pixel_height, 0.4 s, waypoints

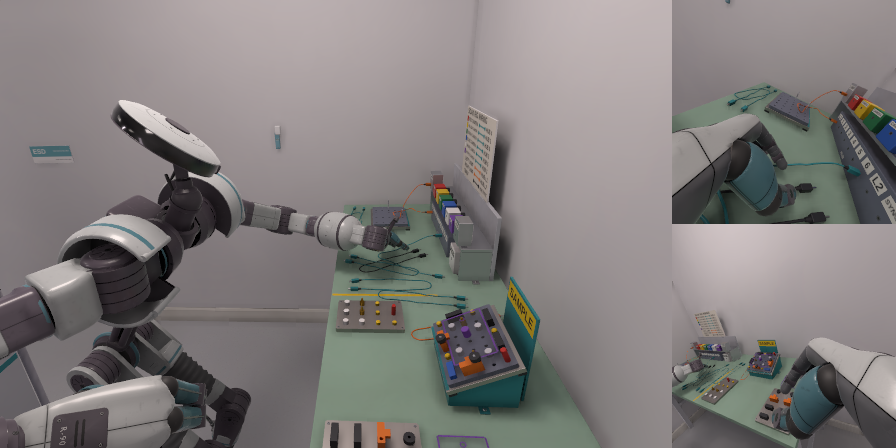R -207 379 347, 5 71 70, 99 -13 7, 13, tips 22 34 153, 23 81 155, 8 54 93. L 245 736 1460, 74 60 31, 42 -5 -91, 13, tips 22 -35 153, 23 -82 154, 9 -54 93. Base. Camera 786, -1 40 92, 100 4 0

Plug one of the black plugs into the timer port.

R172405407500500500501t500500500i500500500m500500500 L406244044500501500499t500500500i500500500m500500500 B500500500
